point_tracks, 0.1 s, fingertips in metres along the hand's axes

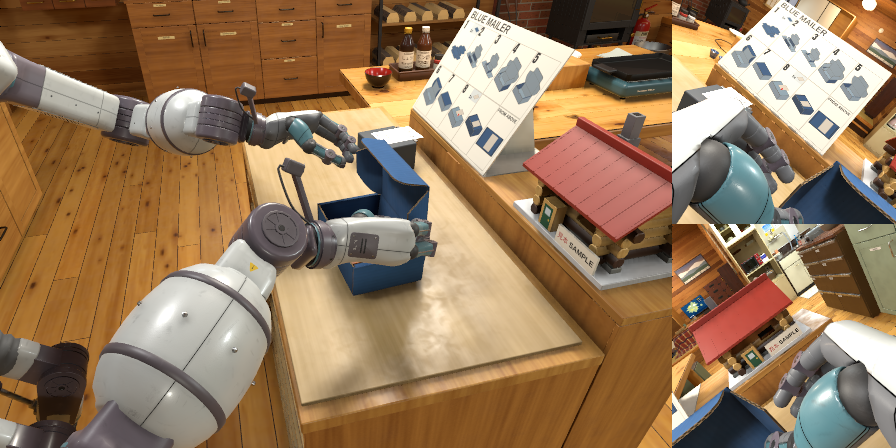R 103 4 773, 36 -12 92, 92 22 -33, 27, tips 21 34 153, 30 82 154, 6 81 154. L 15 -140 976, 80 59 -10, -47 51 -72, 27, tips 21 -34 153, 30 -82 155, 5 -81 155. Base. Camera 1388, -1 -82 -57
0: (378.4, 236.3, 0.662)
1: (385.4, 222.4, 0.781)
2: (413.4, 228.9, 0.765)
3 thumb: (0.021, 0.034, 0.153)
4 index: (0.030, 0.082, 0.154)
5 middle: (0.006, 0.081, 0.154)
10: (295.5, 119.9, 0.988)
11: (337.0, 158.5, 0.959)
12: (347.7, 149.1, 0.993)
13 thumb: (0.021, -0.034, 0.153)
14 index: (0.030, -0.082, 0.155)
15 middle: (0.005, -0.081, 0.155)
base: (0.000, 0.000, 0.000)

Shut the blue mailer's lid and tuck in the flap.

0: (391.7, 234.3, 0.643)
1: (386.4, 224.3, 0.764)
2: (416.2, 228.7, 0.754)
10: (298.2, 109.9, 0.999)
11: (332.5, 153.0, 0.966)
12: (346.1, 144.4, 0.997)
13 thumb: (0.022, -0.034, 0.153)
14 index: (0.030, -0.083, 0.155)
